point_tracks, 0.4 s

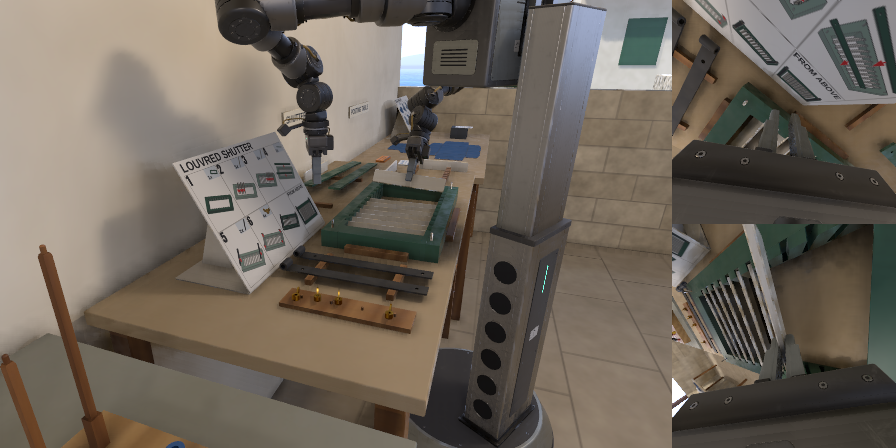R 237 -148 1326, -25 95 -17, 30 25 92, 7. L -52 -123 1099, 0 93 36, -14 -36 92, 15. Base. Camera 446, 0 -93 -37
0: (416.4, 143.2, 1.347)
1: (407.8, 175.9, 1.314)
2: (408.9, 178.7, 1.339)
10: (314.7, 131.9, 1.055)
11: (315.1, 175.6, 1.115)
12: (316.3, 178.9, 1.083)
base: (0.000, 0.000, 0.000)

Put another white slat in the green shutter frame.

0: (415.3, 147.7, 1.343)
1: (406.7, 180.8, 1.312)
2: (407.5, 182.9, 1.331)
10: (314.9, 131.8, 1.055)
11: (315.3, 175.5, 1.115)
12: (316.6, 178.8, 1.083)
